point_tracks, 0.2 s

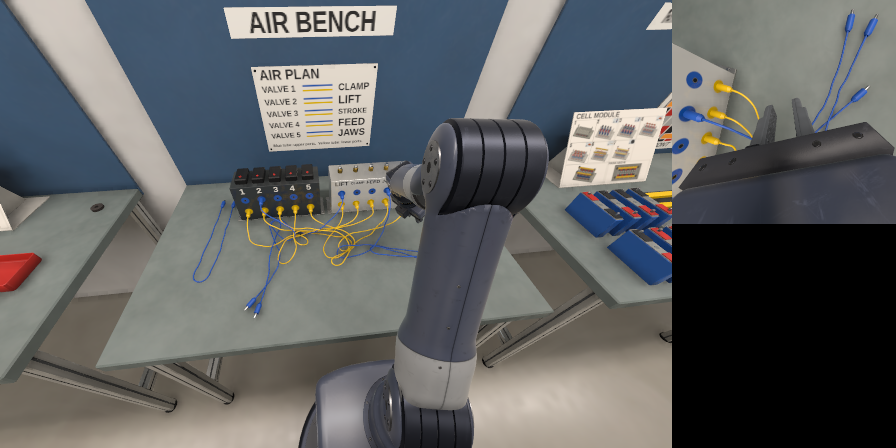R 252 -26 779, 39 37 84, 60 58 -54, 26. Base. Camera 657, 0 -69 -72
0: (408.2, 197.7, 0.678)
1: (408.1, 211.0, 0.791)
2: (419.1, 219.0, 0.767)
base: (0.000, 0.000, 0.000)

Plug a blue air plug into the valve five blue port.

0: (410.8, 203.3, 0.681)
1: (416.4, 218.9, 0.784)
2: (424.0, 229.0, 0.754)
